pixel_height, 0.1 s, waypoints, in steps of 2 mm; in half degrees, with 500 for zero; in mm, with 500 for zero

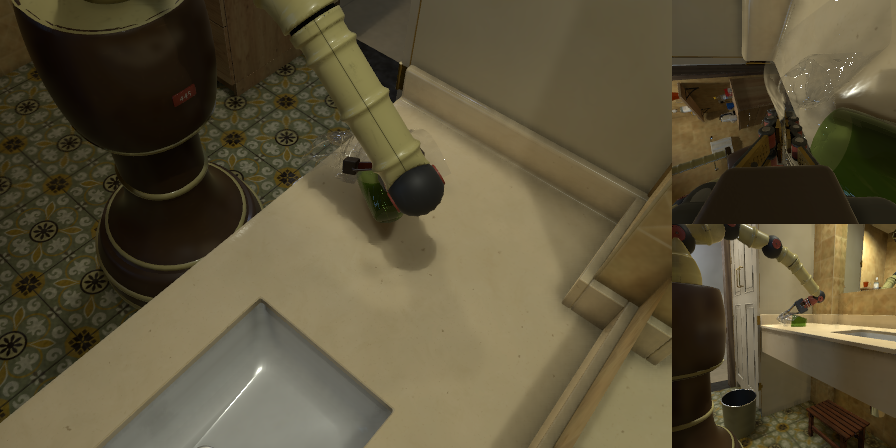R 105 771 775, -13 48 87, 7 88 -47, 2. Camera 1623, 3 81 59, 100 -3 0

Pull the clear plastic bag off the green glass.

R377124438501500500498
